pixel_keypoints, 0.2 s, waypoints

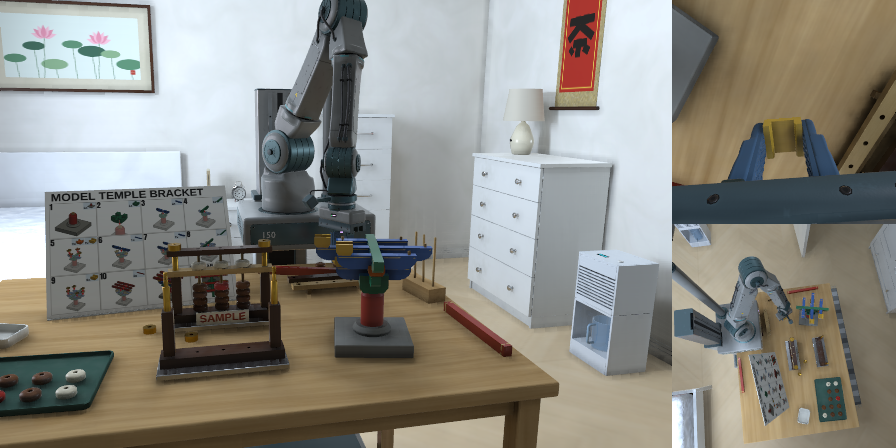R 13 82 1285, 0 98 19, -65 -15 74, 31. Base. Camera 1217, 1 -98 -20

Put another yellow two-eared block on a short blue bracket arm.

R506442490510522491500517490 B500500500
